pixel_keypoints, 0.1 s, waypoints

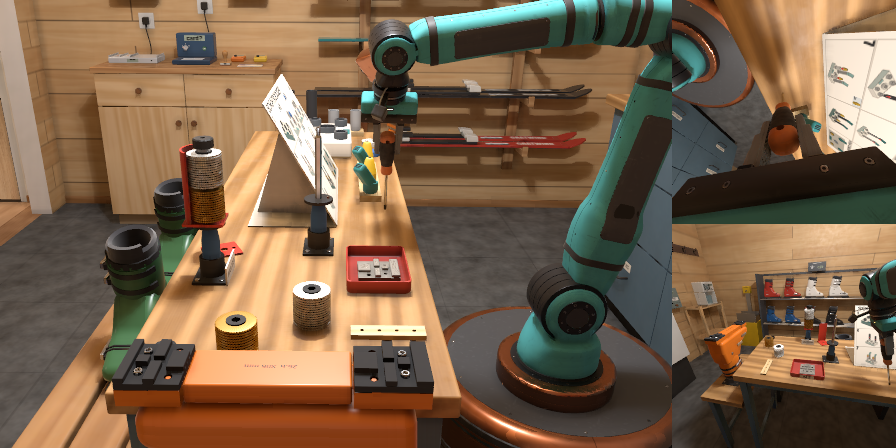R 109 -163 1280, 2 75 66, -100 -4 7, 31. Camera 1292, 1 -93 -37

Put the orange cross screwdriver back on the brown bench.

R552317500561393500539392499
